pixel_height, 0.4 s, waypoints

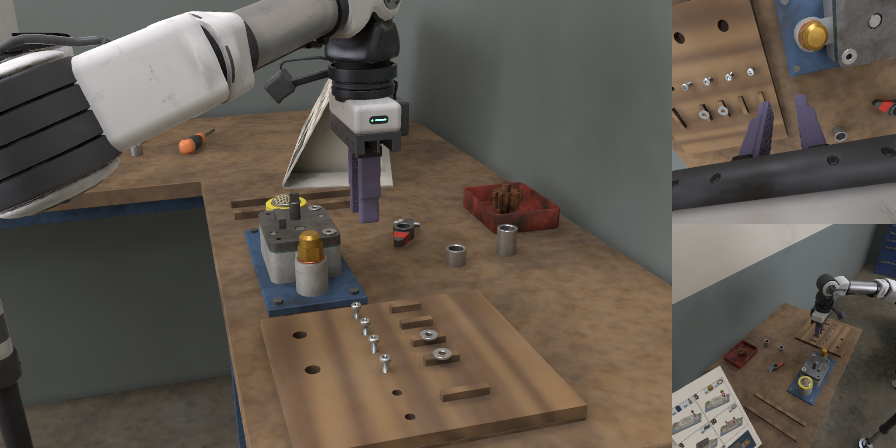R 22 258 721, -1 100 0, -23 -1 97, 25. Base. Camera 383, -1 36 93, 100 3 0

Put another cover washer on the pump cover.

R416257102500500500500 B500500500
